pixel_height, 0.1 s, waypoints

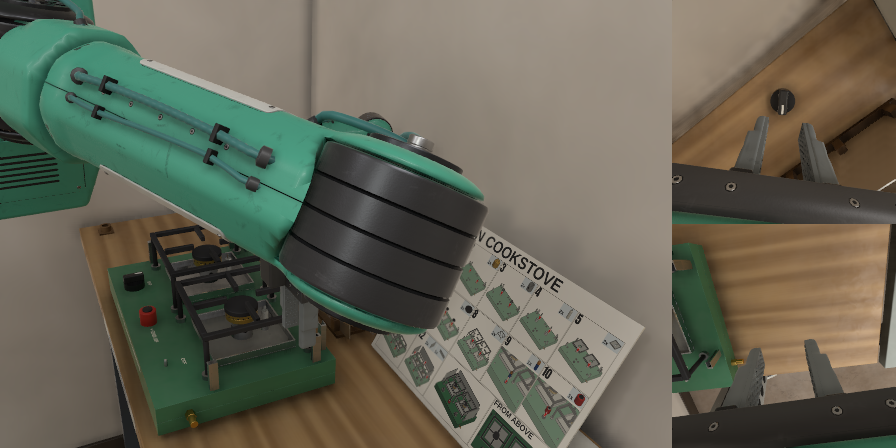R -36 470 686, 0 100 0, 48 0 -88, 40. L 118 579 1232, 16 98 -6, -37 0 -93, 30. Base. Camera 717, 1 42 91, 100 -3 0

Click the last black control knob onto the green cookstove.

R297328246500500500500 L383237110500500500500 B501500500
